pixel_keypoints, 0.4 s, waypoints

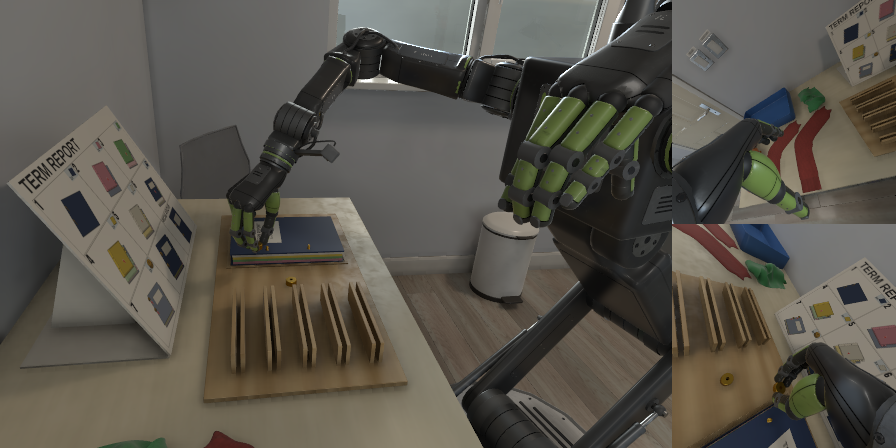R -142 31 838, -8 90 42, -62 29 -73, 12, tips 15 32 124, 23 58 126, 6 59 125, -10 41 57, -22 41 52. L 189 -25 372, -6 90 43, 92 -12 38, 96, tips 15 12 123, 21 -106 124, 4 -106 125, -13 -107 122, -28 -104 102. Base. Camera 466, 6 -90 -43

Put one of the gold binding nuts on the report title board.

R431422550434509542427516552t500511497i499493498m500495498r500501499l500501499 L782210501783442500678462501 B500500500
